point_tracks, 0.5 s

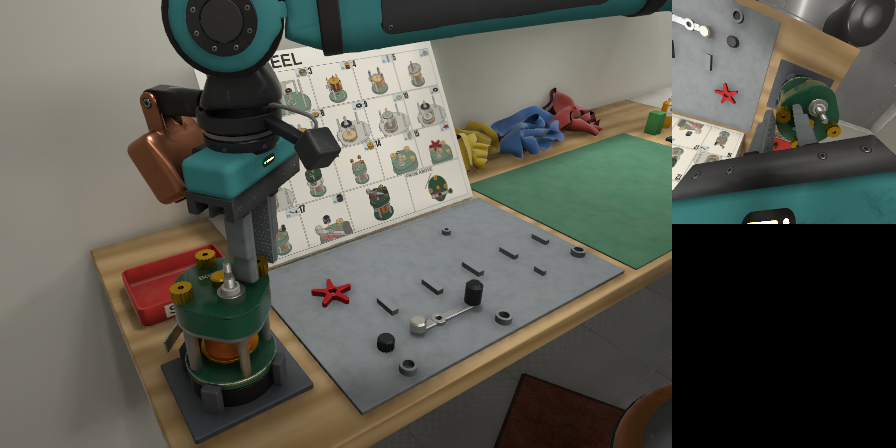R -77 34 498, 2 87 50, -42 46 -79, 26. Camera 409, -2 -87 -49
0: (241.8, 140.3, 0.438)
1: (267.7, 246.2, 0.515)
2: (242.4, 270.4, 0.480)

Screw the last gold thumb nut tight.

0: (242.1, 139.9, 0.439)
1: (241.2, 249.0, 0.512)
2: (270.2, 266.8, 0.484)
